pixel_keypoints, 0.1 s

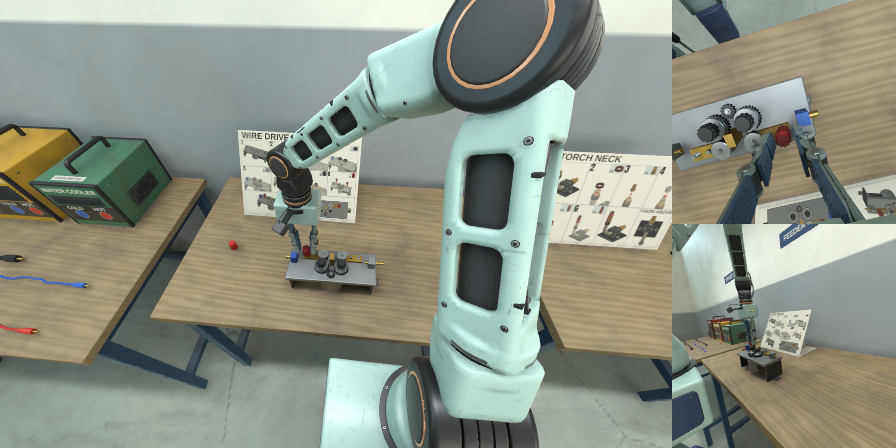R -84 59 674, 0 65 76, -99 -8 7, 29. Base. Camera 692, 0 -65 -76

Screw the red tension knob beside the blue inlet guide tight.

R464487500475532500462529500 B500500500
